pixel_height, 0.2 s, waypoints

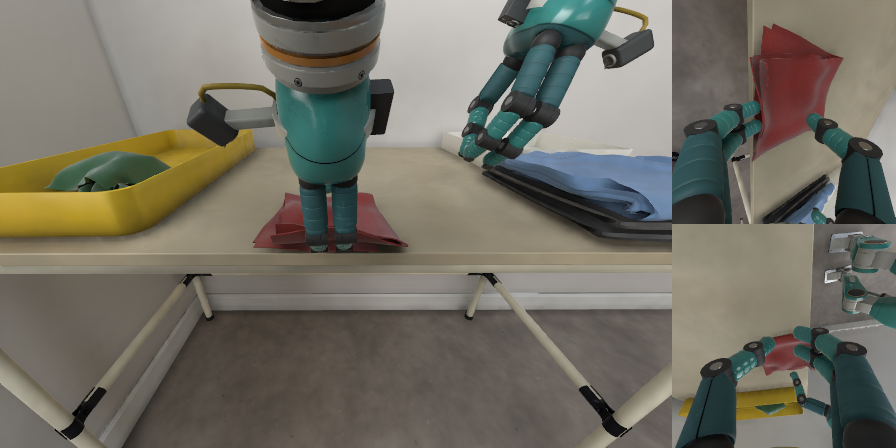R 157 51 272, -34 94 -1, -8 -4 -100, 20, tips 0 -19 145, 12 18 147, -12 18 147. L -8 108 235, 0 84 55, -7 -54 84, 50, tips 0 34 146, 12 -33 147, -12 -33 146. Base. Head 0 29. Camera 157, 0 48 88, 100 0 0

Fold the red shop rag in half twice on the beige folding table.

Rt500500500i500500500m500501500 L328212044500500500494t500496499i500503499m500503500 E500500
